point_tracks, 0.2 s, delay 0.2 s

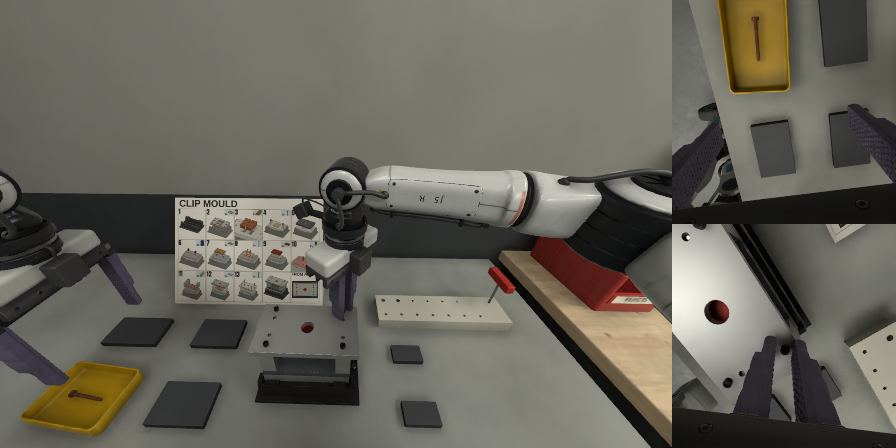R 13 165 443, 0 86 52, 67 -38 63, 17. L -400 182 378, 0 86 52, 3 -52 86, 128. Base. Camera 527, 0 -86 -51
0: (342.8, 259.8, 0.381)
1: (335.5, 312.6, 0.431)
2: (347.6, 301.1, 0.454)
10: (51.3, 279.1, 0.316)
11: (133.1, 295.9, 0.441)
12: (48.8, 379.6, 0.315)
base: (0.000, 0.000, 0.000)

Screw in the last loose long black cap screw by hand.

0: (342.8, 259.8, 0.381)
1: (338.3, 310.0, 0.436)
2: (345.2, 303.5, 0.449)
10: (51.5, 278.9, 0.316)
11: (133.2, 295.7, 0.441)
12: (49.0, 379.3, 0.315)
